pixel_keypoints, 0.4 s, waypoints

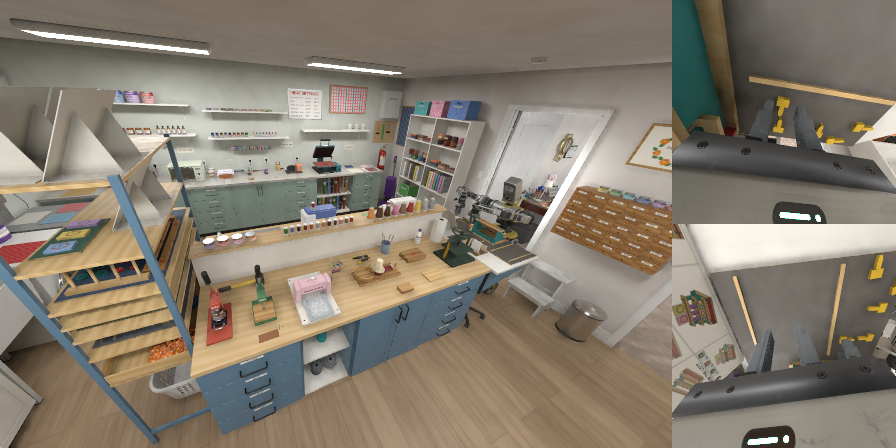R 1364 -123 2502, -5 91 42, 85 -18 49, 30. L 1520 -23 2505, 11 83 54, -34 -48 81, 30. Base. Camera 1199, 5 -87 -49

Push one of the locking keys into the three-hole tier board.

R623467500 L635486507631498507635501507 B500500500
